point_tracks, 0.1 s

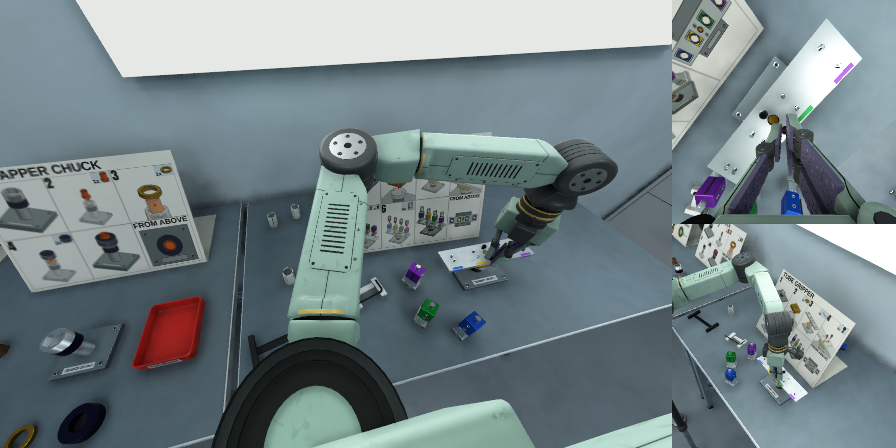R 382 74 540, 0 67 74, 79 45 -41, 5. Base. Head -12 48. Camera 544, 0 -67 -74
0: (524.8, 220.0, 0.450)
1: (487.9, 251.2, 0.545)
2: (499.1, 256.5, 0.535)
base: (0.000, 0.000, 0.000)
head: (-0.211, 0.837)

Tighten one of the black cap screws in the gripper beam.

0: (524.8, 220.0, 0.450)
1: (489.0, 251.6, 0.544)
2: (498.0, 256.1, 0.535)
head: (-0.212, 0.836)
